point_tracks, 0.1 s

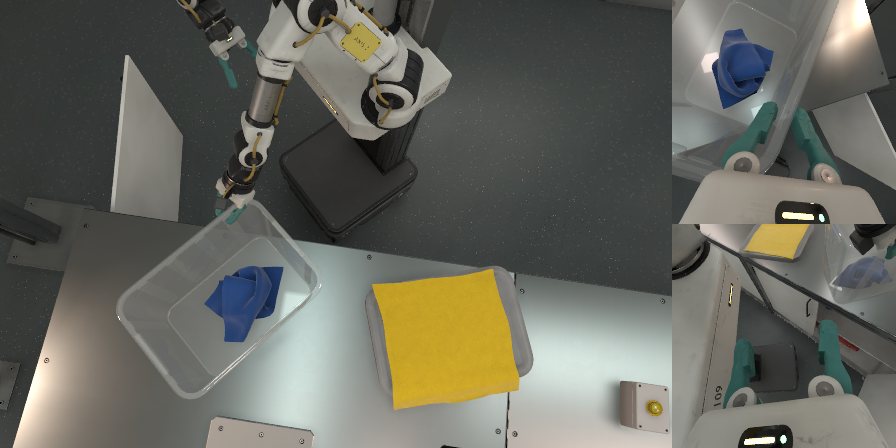R -197 -342 1089, 53 76 39, -75 63 -21, 72. L -249 -23 1101, -40 68 62, -79 -60 15, 15. Camera 1296, 2 -26 -97
0: (213.9, 22.3, 1.043)
1: (263.2, 59.8, 1.099)
2: (231.0, 82.8, 1.080)
10: (240.0, 173.8, 1.027)
11: (219.7, 208.4, 1.103)
12: (231.3, 217.6, 1.098)

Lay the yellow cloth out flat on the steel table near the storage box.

0: (214.0, 22.3, 1.043)
1: (263.2, 59.8, 1.099)
2: (231.0, 82.8, 1.080)
10: (240.2, 173.5, 1.027)
11: (215.5, 205.0, 1.105)
12: (235.6, 220.6, 1.096)
